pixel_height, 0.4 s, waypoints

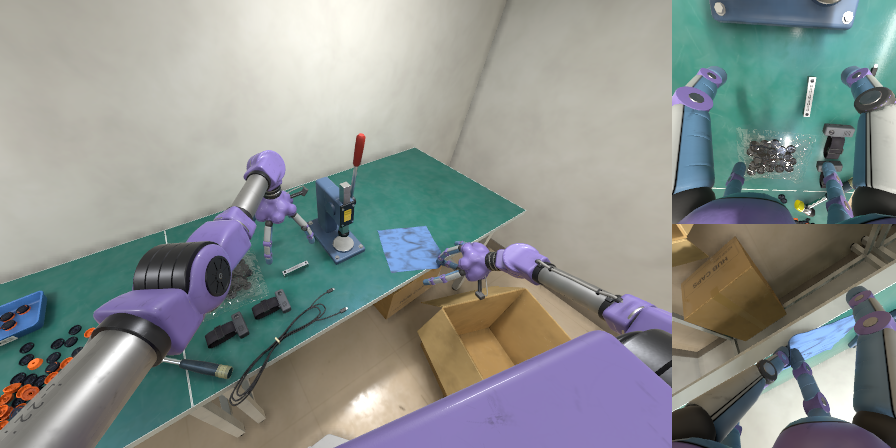R 408 764 590, -45 71 54, -56 -70 45, 0, tips 0 -2 180, 116 0 177, 10 9 180, -116 0 177. L -193 636 608, 0 100 0, 98 0 -19, 195, tips 0 110 179, 110 0 179, 0 -110 179, -110 0 179. Camera 784, 0 69 72, 100 0 0

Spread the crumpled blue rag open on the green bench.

R447264023484500488500t500535475i500500500m490454460r499500499 L280234148
